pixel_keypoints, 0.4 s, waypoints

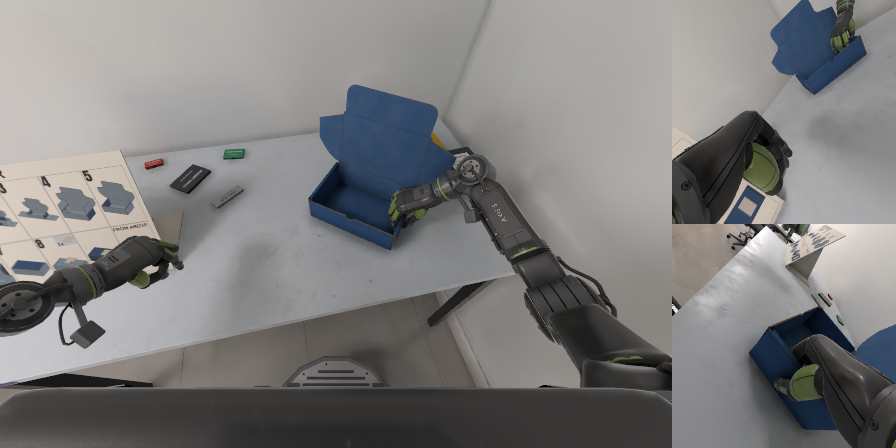R 180 1 706, -9 56 82, -99 -10 -4, 5, tips 15 39 125, 23 64 127, 3 55 126, -12 55 122, -41 67 108. L -336 90 548, 18 29 94, -49 85 -18, 0, tips 21 -44 80, 17 -48 124, 6 -44 75, -10 -40 67, -22 -39 60. Base. Head 0 55. Camera 1419, 0 -57 -82

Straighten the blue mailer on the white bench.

R578457501566500500560500499t498512496i500493498m501494497r500499500l500500500 L288547501t501500500i500500500m500500500r500500500l500500500 B500500500
